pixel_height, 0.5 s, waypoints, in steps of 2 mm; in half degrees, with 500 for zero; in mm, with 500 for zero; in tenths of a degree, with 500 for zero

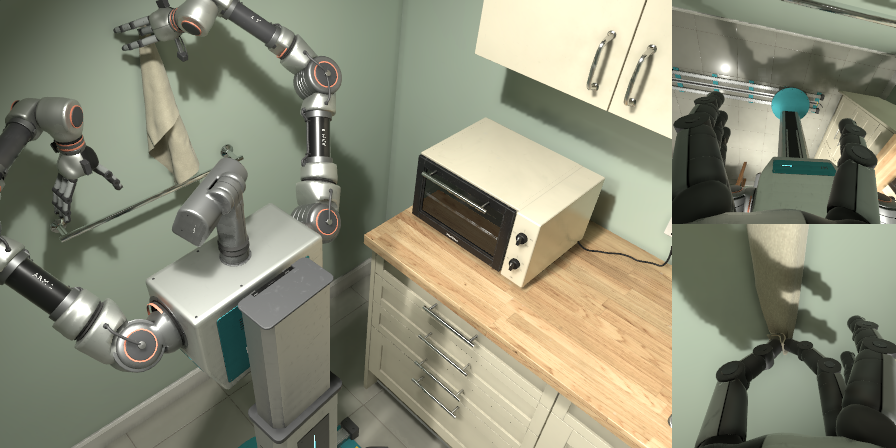R -491 654 1503, -73 38 57, -62 1 -79, 0, tips 0 -11 145, 23 77 145, 0 6 147, -23 77 145. L -597 921 1128, 0 100 0, 69 0 73, 126, tips 0 76 145, 23 -74 147, 0 -74 147, -23 -74 147. Base. Camera 2214, 0 66 75, 100 0 0

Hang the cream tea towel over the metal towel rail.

R161094682491495487500t500525486i500500500m500463474r500500500 L089197646 B500500500
